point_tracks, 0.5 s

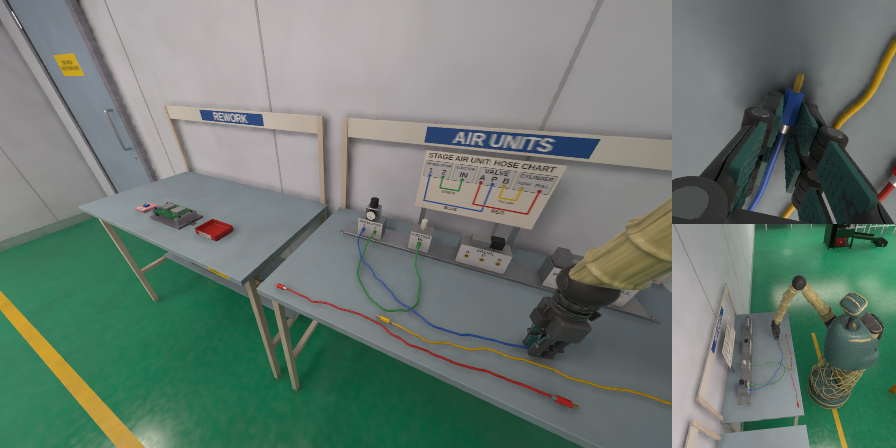R 525 318 579, 7 84 53, -21 53 -82, 14. Base. Camera 600, 0 -84 -54
0: (560.0, 317.2, 0.515)
1: (534.8, 339.7, 0.593)
2: (541.8, 352.6, 0.565)
base: (0.000, 0.000, 0.000)

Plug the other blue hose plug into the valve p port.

0: (563.3, 311.2, 0.505)
1: (538.7, 336.8, 0.578)
2: (543.0, 344.5, 0.562)
